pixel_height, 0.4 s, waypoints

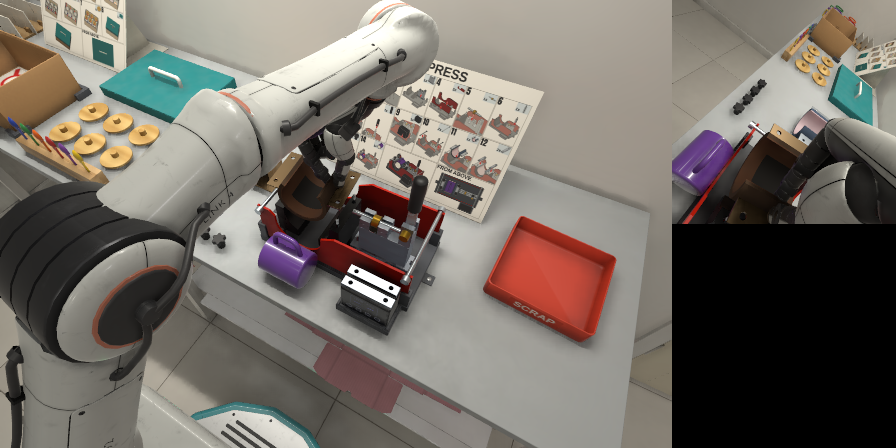R -15 535 490, 15 99 -8, -85 17 49, 0, tips 20 57 176, 23 78 178, 9 64 90, -14 60 80, -31 60 73. Base. Camera 730, -1 81 58, 100 2 0

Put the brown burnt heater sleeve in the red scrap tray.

R332176198500500501500t507545477i509455474m500500500r500502499l501500500 B500500500
